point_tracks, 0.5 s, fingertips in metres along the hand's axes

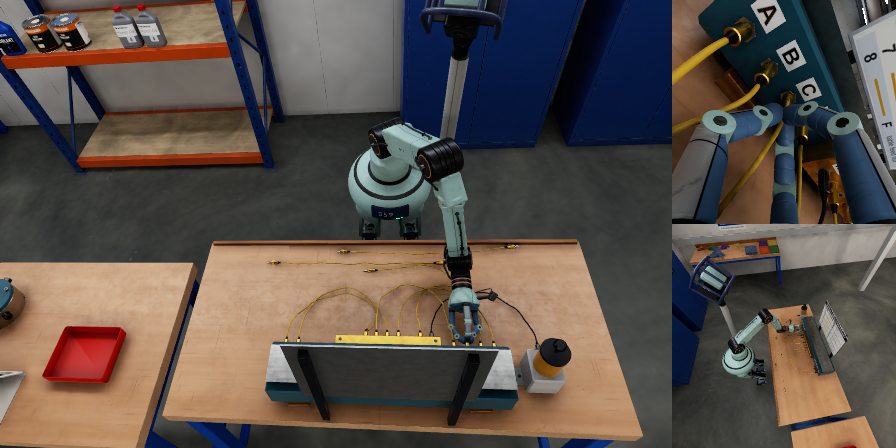R 377 332 1296, -4 88 -47, -91 -23 -34, 0, tips 0 -9 145, 5 3 144, -7 5 144. Base. Camera 1310, -10 -62 -78
0: (462.0, 298.2, 1.353)
1: (468.7, 338.7, 1.300)
2: (463.1, 337.7, 1.293)
3 thumb: (0.000, -0.009, 0.145)
4 index: (0.005, 0.003, 0.144)
5 middle: (-0.007, 0.005, 0.144)
base: (0.000, 0.000, 0.000)

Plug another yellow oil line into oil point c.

0: (462.7, 301.8, 1.345)
1: (469.5, 342.7, 1.292)
2: (463.8, 341.7, 1.285)
3 thumb: (0.000, -0.005, 0.143)
4 index: (0.003, 0.002, 0.143)
5 middle: (-0.004, 0.002, 0.143)
